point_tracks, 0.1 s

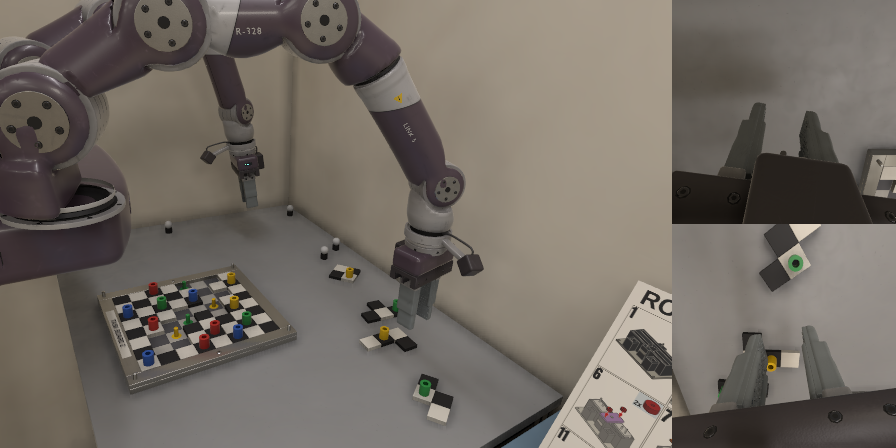R 126 145 757, -7 92 39, -72 22 -66, 34. L -219 -62 1197, 6 90 43, 40 38 -84, 34. Base. Camera 533, 7 -92 -39
0: (424.6, 245.9, 0.710)
1: (423.7, 307.6, 0.774)
2: (403.1, 319.2, 0.739)
10: (241.8, 152.8, 1.145)
11: (251.3, 202.1, 1.175)
12: (246.0, 195.0, 1.220)
base: (0.000, 0.000, 0.000)

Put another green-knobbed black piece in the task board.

0: (425.2, 247.0, 0.709)
1: (424.2, 308.7, 0.773)
2: (403.7, 320.4, 0.738)
10: (241.7, 152.9, 1.145)
11: (251.3, 202.1, 1.175)
12: (246.0, 195.0, 1.220)
